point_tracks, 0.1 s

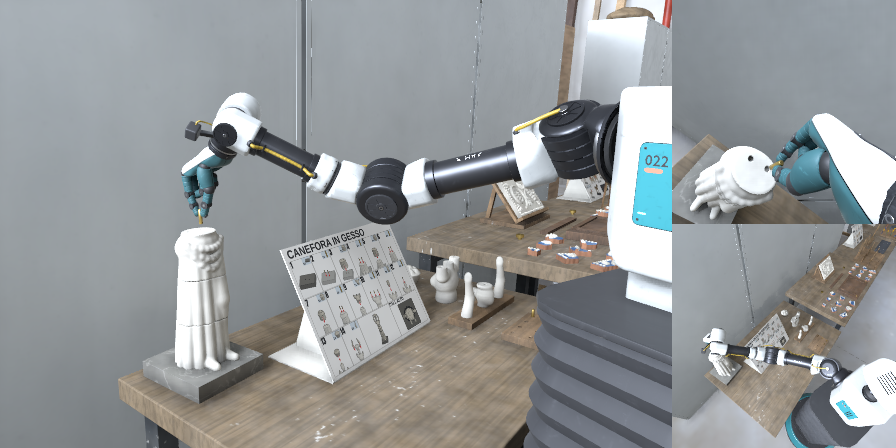R -280 -28 1127, -1 97 22, -83 -14 55, 0, tips 15 37 124, 16 55 125, 6 45 63, -10 43 56, -22 41 51. Base. Camera 585, 1 -97 -22
0: (196.8, 150.9, 1.100)
1: (202.7, 209.8, 1.121)
2: (196.0, 208.6, 1.132)
3: (0.015, 0.037, 0.124)
4: (0.016, 0.055, 0.125)
5: (0.006, 0.045, 0.063)
6: (-0.010, 0.043, 0.056)
7: (-0.022, 0.041, 0.051)
base: (0.000, 0.000, 0.000)

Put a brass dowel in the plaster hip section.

0: (198.3, 152.6, 1.099)
1: (202.9, 211.6, 1.121)
2: (196.1, 210.1, 1.132)
3: (0.016, 0.044, 0.121)
4: (0.017, 0.047, 0.122)
7: (-0.022, 0.042, 0.051)
